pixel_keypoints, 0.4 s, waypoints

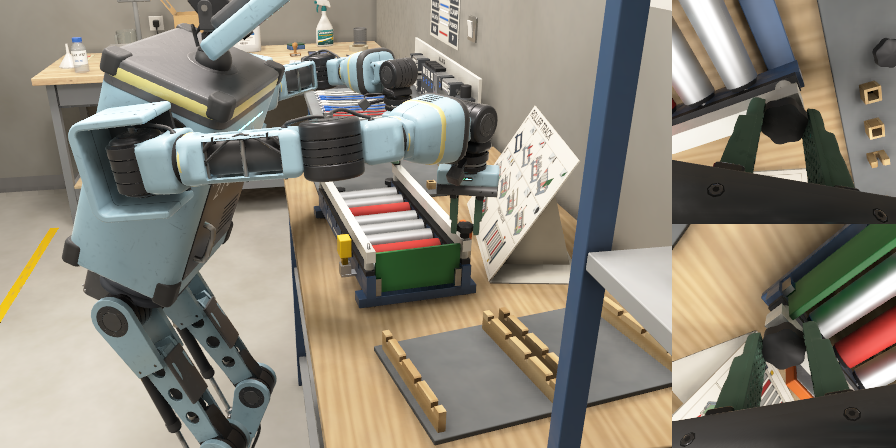R 249 6 1299, 2 91 40, -97 -7 22, 31. L 155 -171 1702, 2 91 41, 37 -39 85, 31. Base. Camera 682, -2 -91 -41

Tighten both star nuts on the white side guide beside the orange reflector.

R631415500644507493611499507 L560328500567392501553403499 B500500500
